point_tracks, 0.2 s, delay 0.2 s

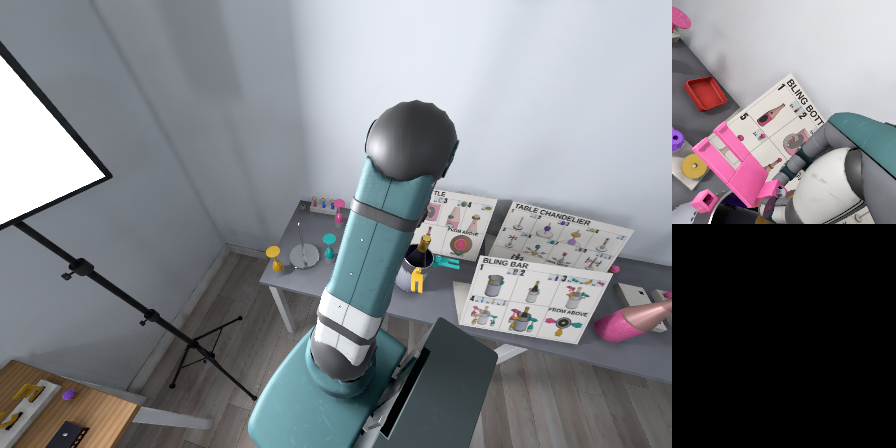R 244 27 845, 18 69 70, 28 -72 63, 5, tips 15 32 124, 16 59 125, 7 45 63. Base. Head -52 49. Camera 993, 0 -66 -75
0: (407.6, 204.7, 0.760)
1: (406.3, 233.6, 0.837)
2: (407.0, 228.1, 0.853)
3: (0.015, 0.032, 0.124)
4: (0.016, 0.059, 0.125)
5: (0.007, 0.045, 0.063)
base: (0.000, 0.000, 0.000)
head: (-0.900, 0.850)

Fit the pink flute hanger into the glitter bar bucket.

0: (402.6, 218.2, 0.827)
1: (402.3, 243.1, 0.906)
2: (402.8, 238.9, 0.918)
3: (0.017, 0.050, 0.118)
4: (0.019, 0.042, 0.119)
base: (0.000, 0.000, 0.001)
